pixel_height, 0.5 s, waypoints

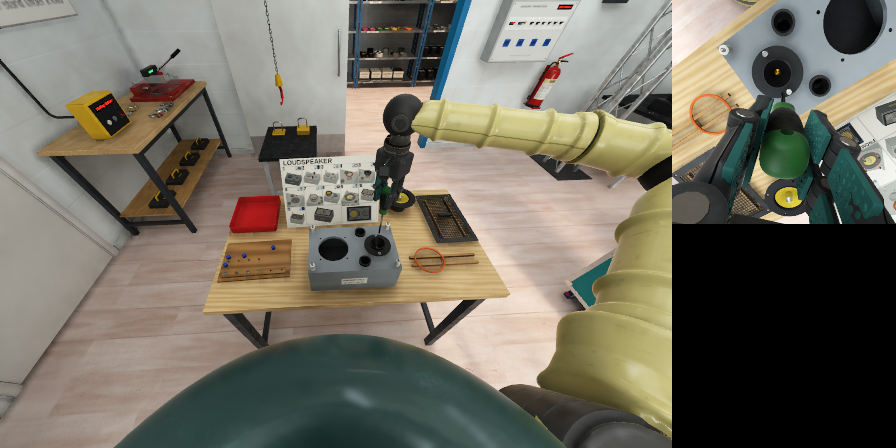R 149 439 506, 1 100 0, -69 1 72, 31. Base. Head -5 48. Camera 776, 0 74 67, 100 0 0

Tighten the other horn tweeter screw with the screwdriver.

R384192336500383501470 B500500500 E500500
